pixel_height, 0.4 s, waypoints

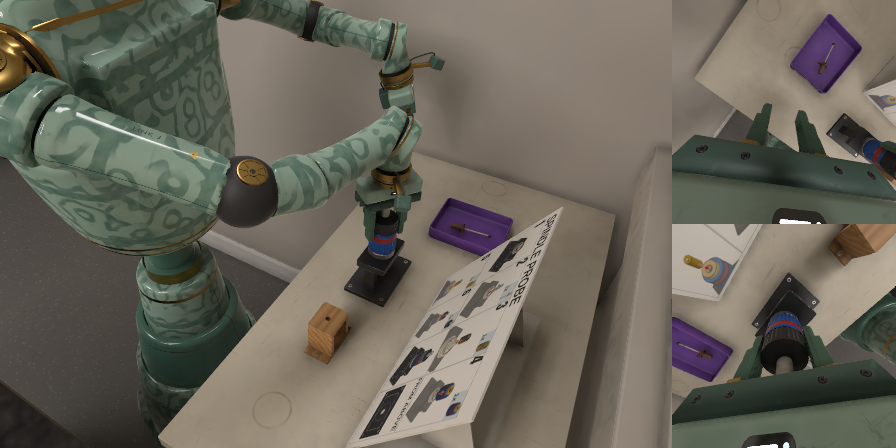R 101 619 679, 0 100 0, -93 0 -37, 51. L 175 554 930, 33 94 -3, -7 -1 -100, 34. Base. Camera 755, 1 67 75, 100 -1 0

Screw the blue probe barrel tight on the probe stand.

R383228135500594499490 L411131200500500500500 B500500500
